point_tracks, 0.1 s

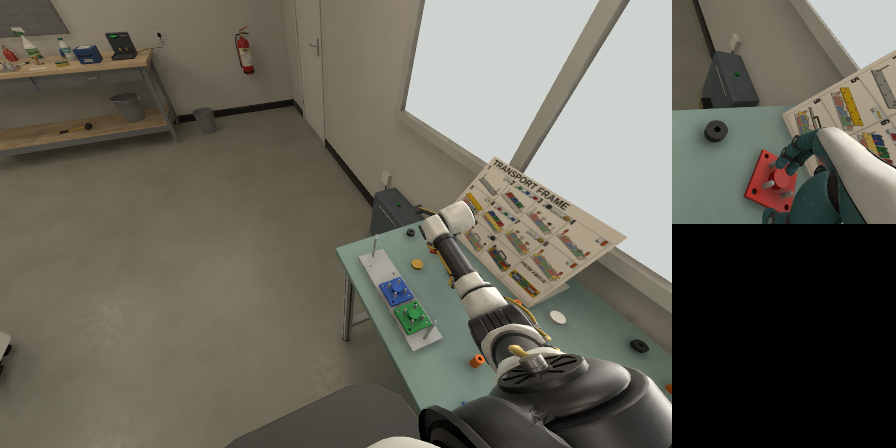R 360 52 877, 2 71 70, 47 -62 62, 44, tips 15 17 124, 24 76 125, 6 77 126, -10 40 66, -22 39 60. Base. Head -22 45. Camera 1558, 0 -71 -71
0: (449.2, 212.2, 0.793)
1: (436.8, 244.2, 0.857)
2: (440.8, 231.9, 0.897)
3: (0.015, 0.017, 0.124)
4: (0.024, 0.076, 0.125)
5: (0.006, 0.077, 0.126)
6: (-0.010, 0.040, 0.066)
7: (-0.022, 0.039, 0.060)
base: (0.000, 0.000, 0.000)
head: (-0.383, 0.786)

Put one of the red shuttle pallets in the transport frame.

0: (456.3, 211.3, 0.814)
1: (443.9, 242.6, 0.878)
2: (446.1, 230.2, 0.919)
6: (-0.010, 0.041, 0.066)
7: (-0.021, 0.039, 0.060)
